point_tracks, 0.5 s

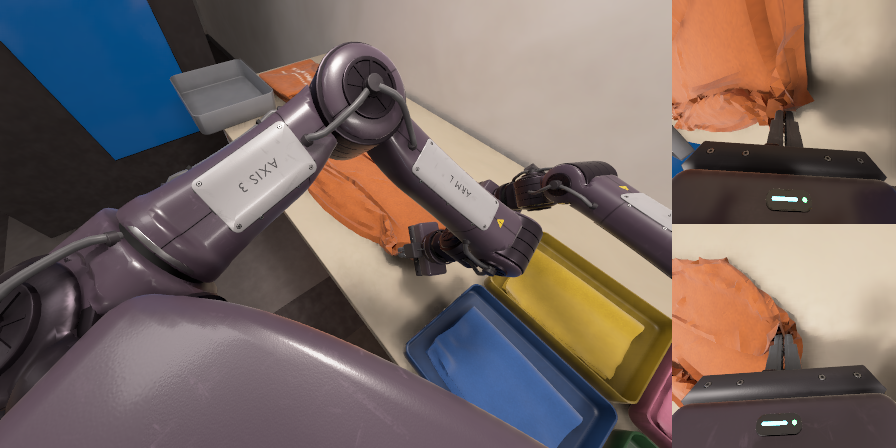R 395 -51 700, -7 7 99, 80 59 2, 2. L 174 72 616, -26 18 95, 12 98 -16, 2. Base. Head 25 55. Camera 597, 0 -57 -82
0: (502.1, 198.4, 0.580)
1: (467.5, 203.4, 0.700)
2: (473.5, 207.9, 0.700)
10: (432.8, 247.0, 0.502)
11: (403.4, 255.5, 0.614)
12: (402.0, 246.8, 0.618)
base: (0.000, 0.000, 0.000)
head: (0.436, 0.961)

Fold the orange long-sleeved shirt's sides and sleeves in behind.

0: (501.2, 202.5, 0.590)
1: (466.9, 205.7, 0.709)
2: (471.4, 210.9, 0.710)
10: (432.3, 251.9, 0.511)
11: (403.1, 257.6, 0.624)
12: (400.4, 249.7, 0.625)
head: (0.435, 0.961)
